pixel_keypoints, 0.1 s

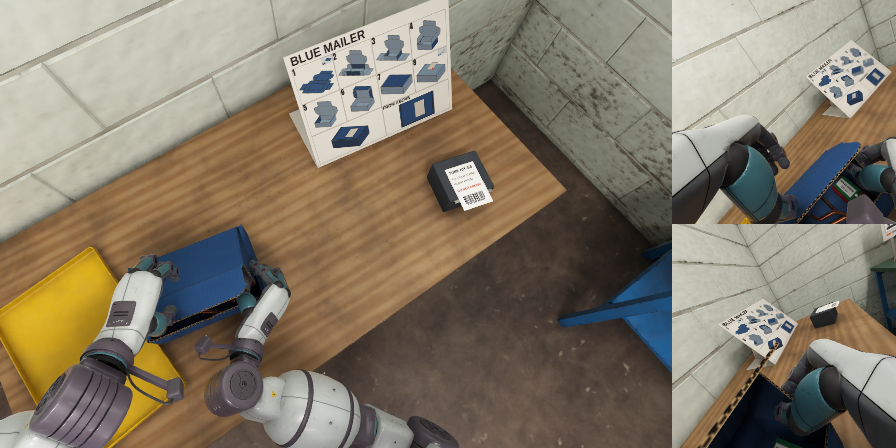R -183 102 878, -43 -54 72, 86 -48 16, 0, tips 23 49 153, 27 66 155, 7 66 153. L -301 127 727, -2 8 100, 8 99 -8, 40, tips 21 -29 153, 30 -89 154, 5 -90 154. Base. Camera 978, 0 -33 -94

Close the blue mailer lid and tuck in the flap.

R433625498411572499420565499t503527489i501482493m500495498 L303617505335632504333578504t500504501i500501500 B500500500
